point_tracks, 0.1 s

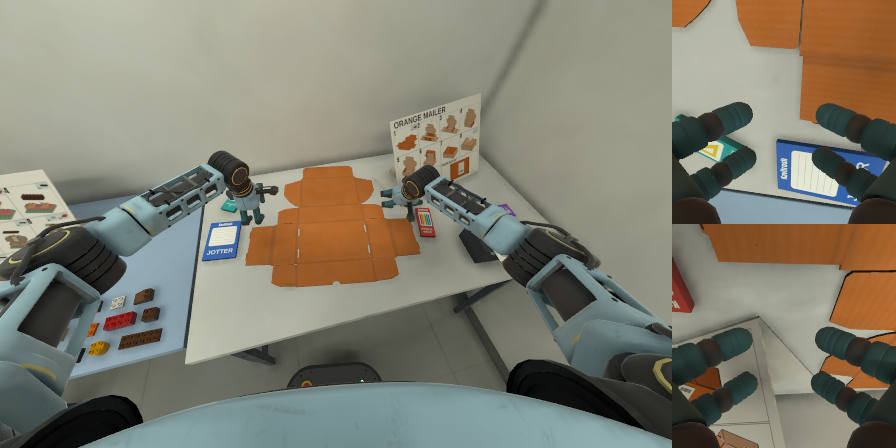R 220 -81 808, -3 14 99, -100 6 -4, 38, tips 19 -27 111, 19 27 112, -19 27 112, -19 -27 112. L -253 -43 726, -2 38 92, 10 92 -38, 39, tips 19 27 112, 19 -28 113, -19 -28 113, -19 29 113. Base. Head -4 54. Camera 651, 0 -59 -81
0: (407.9, 191.3, 0.690)
1: (404.0, 200.2, 0.810)
2: (388.1, 201.1, 0.807)
3: (0.019, -0.027, 0.111)
4: (0.019, 0.027, 0.112)
5: (-0.019, 0.027, 0.112)
6: (-0.019, -0.027, 0.112)
10: (243.5, 190.6, 0.615)
11: (256.5, 217.9, 0.714)
12: (257.0, 201.7, 0.737)
13: (0.019, 0.027, 0.112)
14: (0.019, -0.028, 0.113)
15: (-0.019, -0.028, 0.113)
16: (-0.019, 0.029, 0.113)
base: (0.000, 0.000, 0.000)
head: (-0.070, 0.937)

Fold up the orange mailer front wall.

3: (0.019, -0.028, 0.112)
4: (0.019, 0.028, 0.112)
5: (-0.019, 0.028, 0.112)
6: (-0.019, -0.028, 0.112)
10: (251.8, 190.2, 0.626)
11: (260.3, 214.6, 0.731)
12: (267.0, 199.7, 0.748)
13: (0.019, 0.025, 0.111)
14: (0.019, -0.025, 0.111)
15: (-0.019, -0.024, 0.111)
16: (-0.019, 0.025, 0.111)
